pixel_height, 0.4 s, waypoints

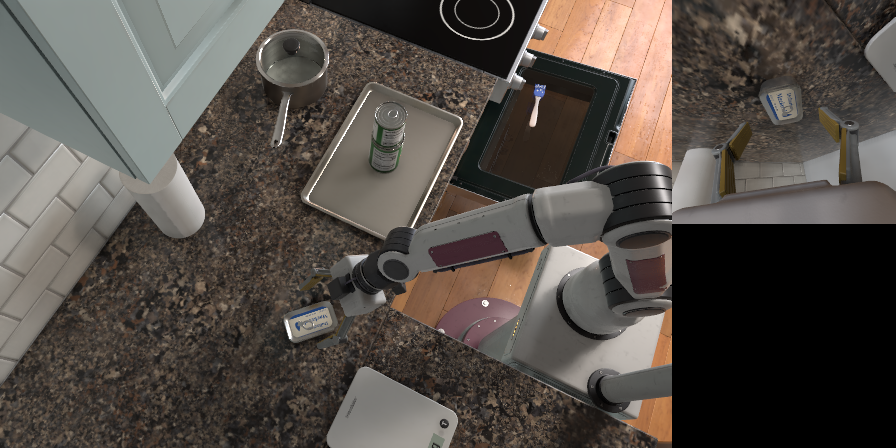R -35 1016 230, -54 82 -18, 31 0 -95, 112. Camera 1083, 1 92 39, 100 -1 0

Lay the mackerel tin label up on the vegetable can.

R307321029500500500501
